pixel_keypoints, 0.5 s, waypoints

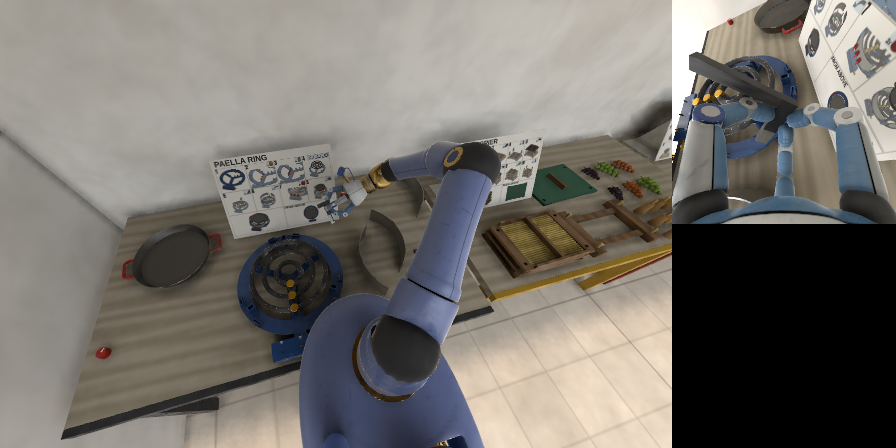R -33 -52 838, -84 47 27, 20 -20 96, 13, tips 0 -20 132, 8 8 131, -10 8 130. Base. Camera 808, 0 -59 -81

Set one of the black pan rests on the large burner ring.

R485478544452498519452492498t500508496i497494496m504495496 B500500500
